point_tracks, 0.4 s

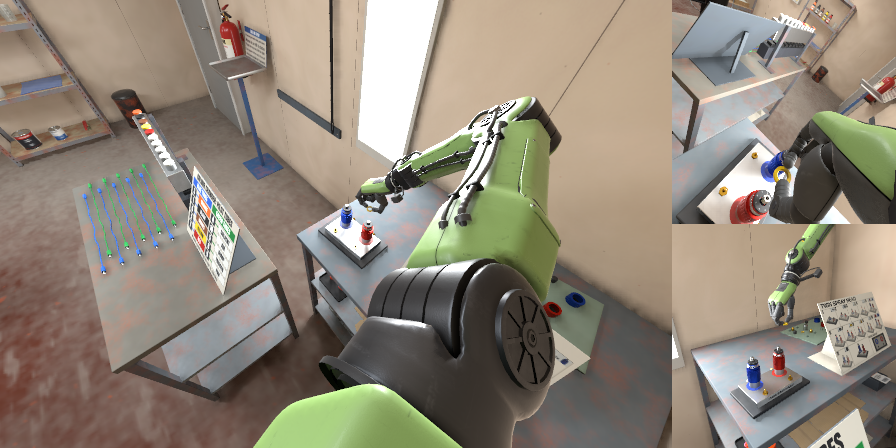R 111 -49 856, 0 64 76, -81 -45 38, 7, tips 17 30 107, 18 61 108, 6 45 64, -10 42 57. Base. Head -52 50. Camera 1692, 0 -64 -77
0: (372.9, 179.9, 0.764)
1: (372.4, 209.9, 0.851)
2: (365.3, 206.3, 0.861)
3: (0.017, 0.030, 0.107)
4: (0.018, 0.061, 0.108)
5: (0.006, 0.045, 0.064)
6: (-0.010, 0.042, 0.057)
base: (0.000, 0.000, 0.000)
head: (-0.909, 0.873)

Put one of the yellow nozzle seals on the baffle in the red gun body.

0: (373.7, 177.6, 0.772)
1: (372.2, 207.4, 0.859)
2: (367.5, 204.4, 0.868)
3: (0.016, 0.033, 0.106)
4: (0.019, 0.055, 0.105)
6: (-0.010, 0.042, 0.058)
